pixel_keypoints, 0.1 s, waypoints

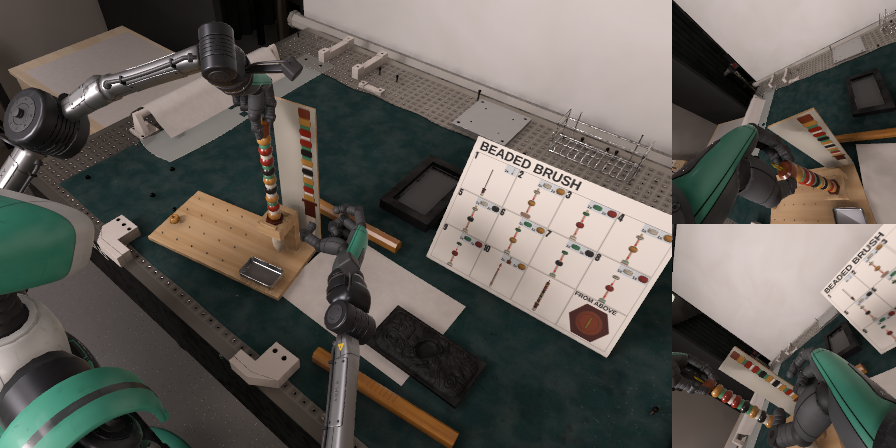R -27 -16 894, -66 -54 53, 75 -47 45, 28, tips 16 17 107, 16 77 108, 6 44 74, -10 40 66, -22 39 60. L -135 -177 908, 0 70 72, -15 71 -69, 17, tips 14 -29 124, 25 -61 126, 6 -62 125, -10 -41 58, -21 -41 52. Base. Camera 1706, -1 -70 -72

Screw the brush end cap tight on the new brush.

R530542500473495500494476500t500500500i500500500m500500499r500500500l500500500 L418263501423359507427349495t503477492i497514495m500509496r500500499l500500500 B500500500
